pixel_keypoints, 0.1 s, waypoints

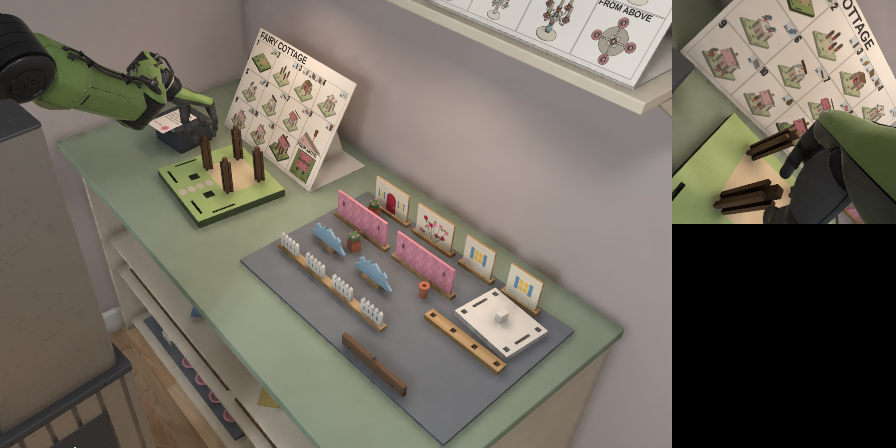R -337 -229 1689, 17 90 41, 84 -35 43, 19, tips 15 23 124, 15 71 125, 6 43 72, -10 40 66. Base. Camera 1859, 1 -77 -64

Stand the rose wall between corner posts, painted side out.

R358285492363357493375352491t500508499i500493499m500500501r500500499 B500500500
